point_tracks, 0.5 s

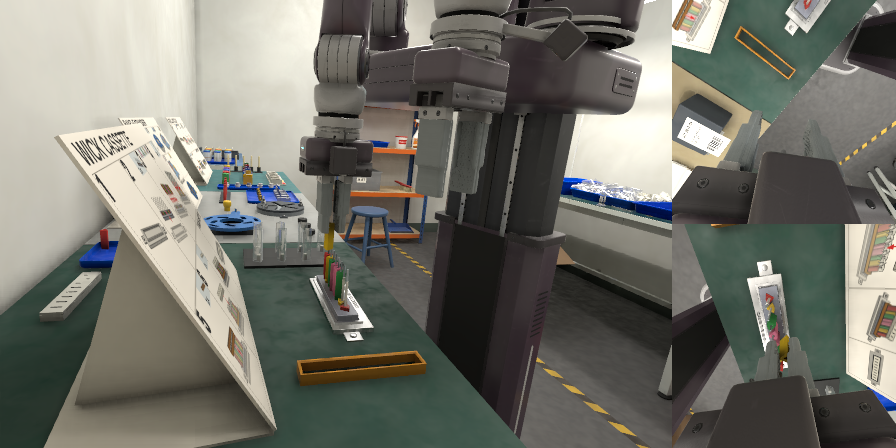R -7 -1 591, -7 97 25, -96 1 -29, 13. L 116 -43 417, -6 97 24, 76 -11 64, 50. Base. Camera 284, 6 -97 -24
0: (335.9, 139.5, 0.561)
1: (341.1, 222.2, 0.596)
2: (319.4, 222.4, 0.586)
10: (463.0, 58.3, 0.388)
11: (465.4, 180.0, 0.439)
12: (426.1, 183.0, 0.394)
base: (0.000, 0.000, 0.000)

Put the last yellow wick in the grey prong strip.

0: (353.1, 149.9, 0.546)
1: (356.9, 234.4, 0.579)
2: (337.1, 234.7, 0.571)
10: (463.1, 58.3, 0.388)
11: (465.5, 180.1, 0.439)
12: (426.3, 183.0, 0.394)
